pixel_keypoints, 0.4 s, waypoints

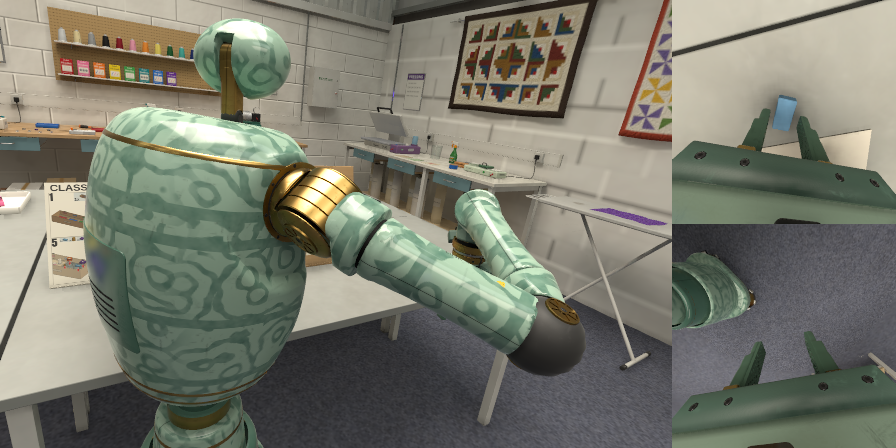R 246 178 754, -10 95 30, 95 0 30, 55. L -666 46 1354, -10 94 31, 99 7 11, 39. Base. Camera 1368, 10 -95 -31

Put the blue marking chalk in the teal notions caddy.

R631548500 L317477505326524503313522505 B500500500
